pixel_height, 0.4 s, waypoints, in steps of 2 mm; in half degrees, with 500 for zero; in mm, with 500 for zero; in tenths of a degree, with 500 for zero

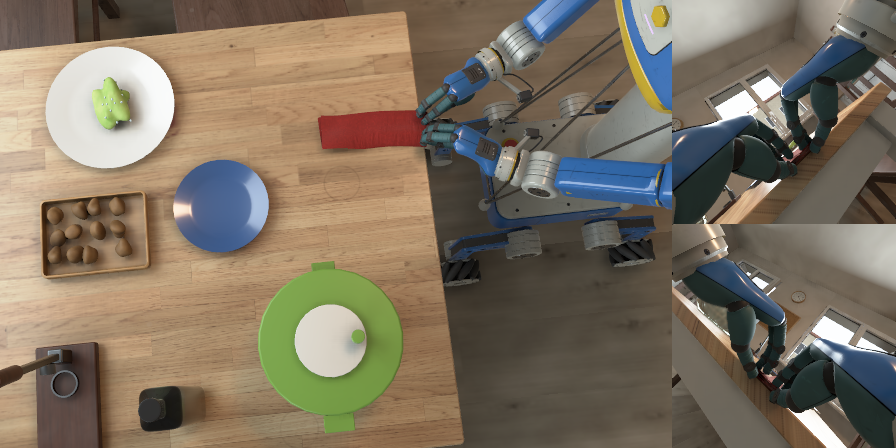R 177 1397 512, -65 65 -40, -55 -76 -34, 2, tips 15 37 125, 21 54 126, 4 55 126. L 184 1400 465, -72 65 25, 62 76 -21, 4, tips 15 -42 125, 21 -63 125, 4 -58 126. Base. Camera 2160, 0 98 21, 100 0 0

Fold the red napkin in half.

R421106407504501467498t504531486i498476490m501486494 L425131407503500468496t502478492i499514496m501510496 B500500500
